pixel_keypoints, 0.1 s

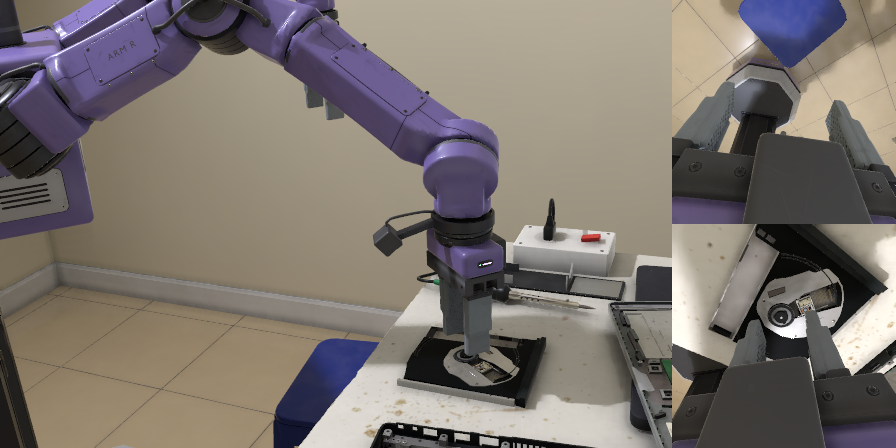R 152 127 902, 8 93 36, 34 31 -89, 42. L -19 -196 1276, 8 93 36, 33 32 -89, 94. Camera 1252, -8 -93 -36

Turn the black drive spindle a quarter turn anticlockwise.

R625523503616647499639679507 L481213500
